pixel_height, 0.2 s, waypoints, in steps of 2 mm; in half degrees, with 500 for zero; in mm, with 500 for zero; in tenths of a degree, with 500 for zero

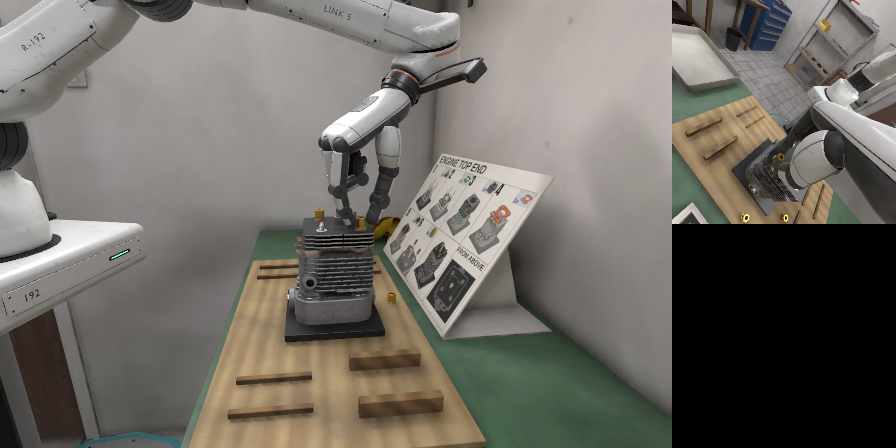R 38 139 535, 0 100 1, -91 1 -42, 6, tips 23 47 177, 22 85 178, 9 64 89, -14 61 79, -31 60 72. Base. Camera 1144, 0 28 96, 100 1 0

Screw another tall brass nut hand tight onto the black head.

R360213503498450500502t500498500i500500500m500499506r500497503l500498503
